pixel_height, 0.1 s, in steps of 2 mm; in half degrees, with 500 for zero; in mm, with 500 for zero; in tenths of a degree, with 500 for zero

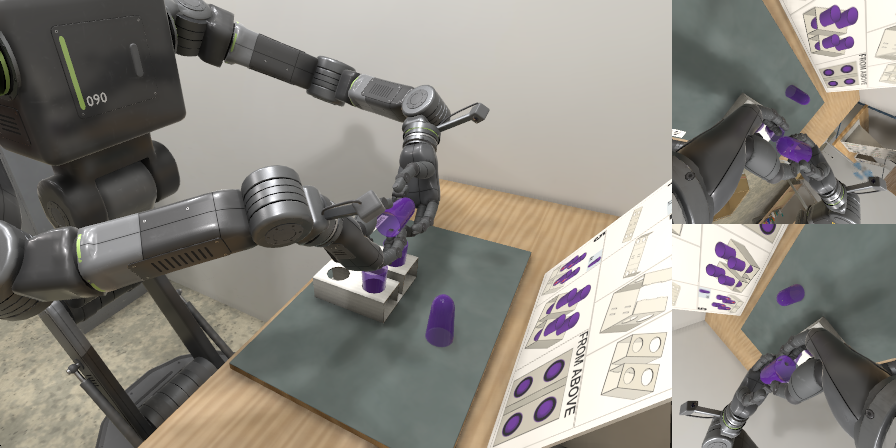R 72 337 563, 53 5 84, 27 94 -22, 32, tips 15 22 124, 25 69 125, 6 69 125, -9 40 58, -21 40 53. L 100 337 607, -52 0 -86, -29 -94 18, 55, tips 15 -12 125, 24 -82 126, 6 -82 126, -10 -40 61, -22 -40 56. Base. Camera 1359, -1 52 86, 100 3 0

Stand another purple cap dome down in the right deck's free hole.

R390220511500500500485t502525493i498487497m499488496r500500500l500500500 L405206511500500500501t500501500i499500500m500499500r500499504l501500502 B500500500
